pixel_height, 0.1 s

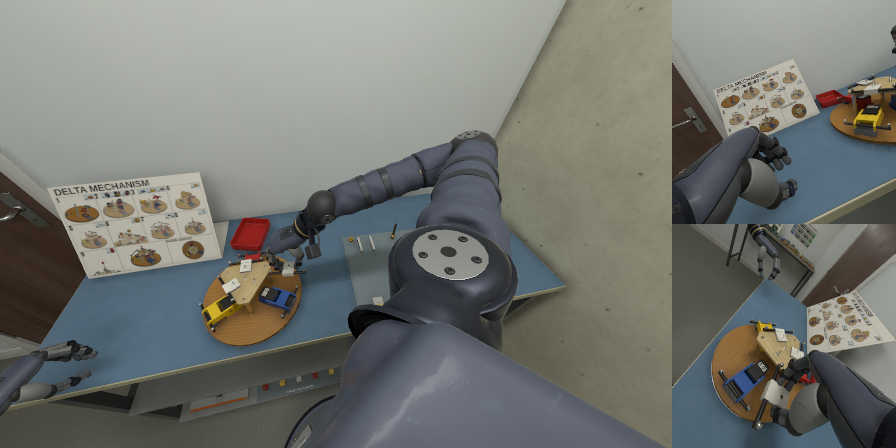R -130 517 347, 1 100 -1, -100 1 -1, 25, tips 15 27 124, 24 66 125, 6 67 125, -10 42 56, -22 42 51. L -545 561 120, 27 88 38, 19 34 -92, 20, tips 15 -30 124, 21 -64 126, 4 -64 125, -12 -65 122, -27 -67 110. Base. Head -55 46. Camera 662, 0 72 70, 100 0 0

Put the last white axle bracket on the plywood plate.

R282266147500483501486t502517496i499491497m499493498r500500500l501499501 L084364101500500500499t500500500i500500500m500500500r500499500l500499500 B500500500
